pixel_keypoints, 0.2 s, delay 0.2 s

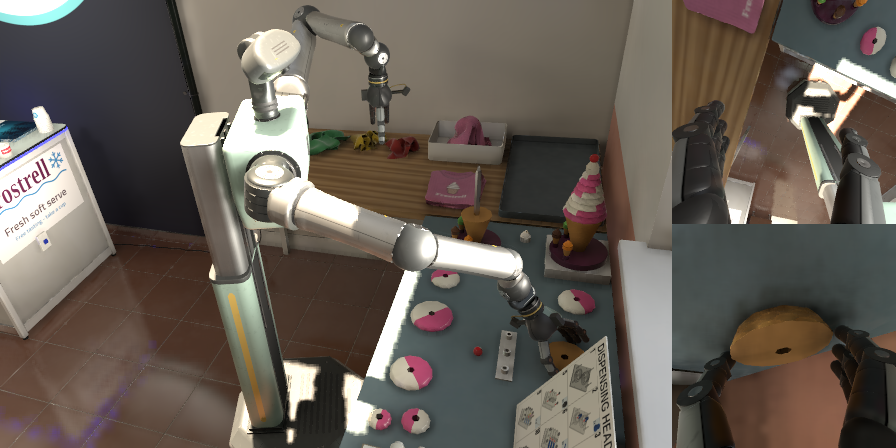R 573 328 1389, 62 77 17, 59 -60 54, 112, tips 0 -66 145, 23 64 147, 0 64 147, -23 64 147. L 142 -302 1775, 9 83 55, -2 56 -83, 126, tips 0 76 145, 23 -74 147, 0 -74 147, -23 -74 147. Base. Camera 1902, -10 -83 -55

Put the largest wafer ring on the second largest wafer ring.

R701642500720719504736671496t500510500i500480501m500501500r500501500 L542303500 B500500500
